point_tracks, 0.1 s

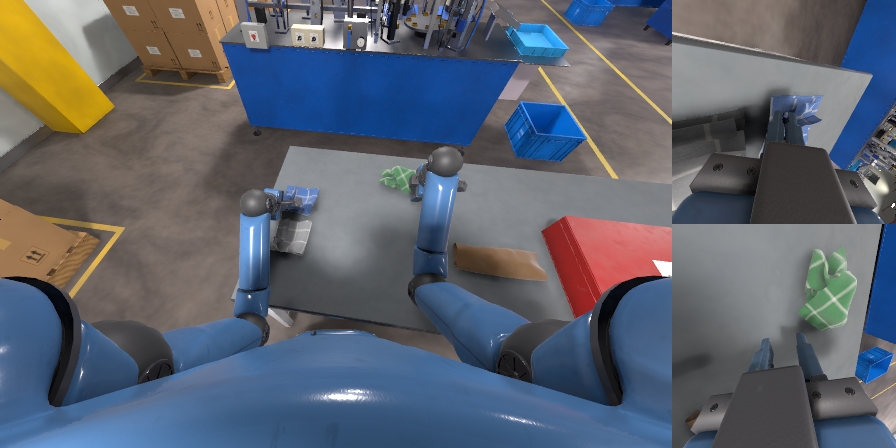R 271 -105 759, 4 19 98, 12 -98 18, 35. L -191 -68 803, 7 -7 99, 11 -99 -8, 7. Base. Head 0 58. Camera 1482, 0 -53 -85
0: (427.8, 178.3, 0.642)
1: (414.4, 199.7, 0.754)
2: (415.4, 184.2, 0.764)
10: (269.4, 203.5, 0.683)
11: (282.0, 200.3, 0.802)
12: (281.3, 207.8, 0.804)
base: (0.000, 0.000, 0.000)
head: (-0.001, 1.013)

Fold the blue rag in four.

0: (427.9, 178.3, 0.642)
1: (414.4, 199.7, 0.754)
2: (415.4, 184.2, 0.765)
10: (268.3, 206.2, 0.684)
11: (281.4, 201.7, 0.802)
12: (280.8, 208.6, 0.805)
